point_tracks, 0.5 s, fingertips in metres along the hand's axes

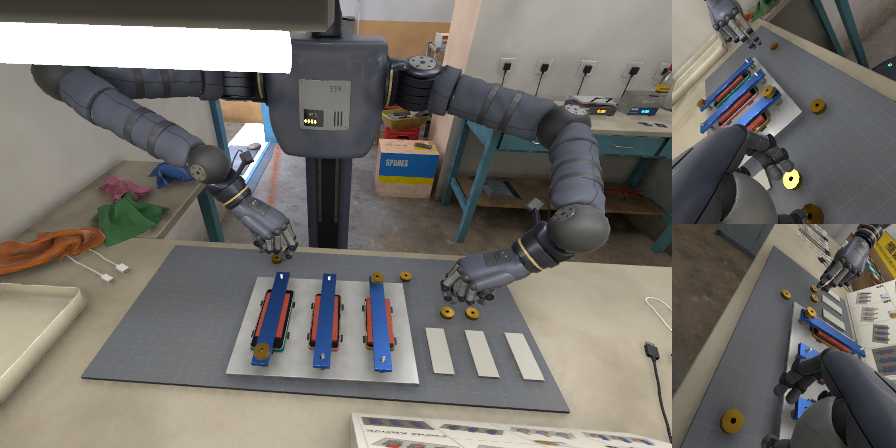R -136 57 690, -2 81 59, 96 18 -21, 39, tips 15 20 124, 24 73 125, 6 74 125, -10 40 66, -22 39 59. L 255 142 610, -3 80 60, 99 12 -11, 38, tips 15 -20 124, 24 -73 125, 6 -73 125, -10 -40 66, -21 -39 60. Base. Camera 533, 2 -80 -60
0: (267.5, 202.8, 0.619)
1: (261.0, 246.5, 0.696)
2: (285.6, 251.6, 0.684)
3 thumb: (0.015, 0.020, 0.124)
4 index: (0.024, 0.073, 0.125)
5 middle: (0.006, 0.074, 0.125)
6 ring: (-0.010, 0.040, 0.066)
7 little: (-0.022, 0.039, 0.059)
10: (486.0, 249.8, 0.538)
11: (482.1, 298.1, 0.607)
12: (451.2, 293.9, 0.613)
13 thumb: (0.015, -0.020, 0.124)
14 index: (0.024, -0.073, 0.125)
15 middle: (0.006, -0.073, 0.125)
16 ring: (-0.010, -0.040, 0.066)
17 little: (-0.021, -0.039, 0.060)
base: (0.000, 0.000, 0.000)

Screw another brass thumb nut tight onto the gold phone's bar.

0: (269.9, 208.3, 0.661)
1: (262.7, 250.6, 0.733)
2: (287.8, 251.7, 0.731)
3 thumb: (0.015, 0.019, 0.124)
4 index: (0.025, 0.073, 0.126)
7 little: (-0.021, 0.039, 0.059)
10: (495.8, 260.2, 0.545)
11: (490.6, 305.6, 0.616)
12: (460.7, 304.1, 0.617)
14 index: (0.024, -0.074, 0.125)
17 little: (-0.022, -0.039, 0.059)
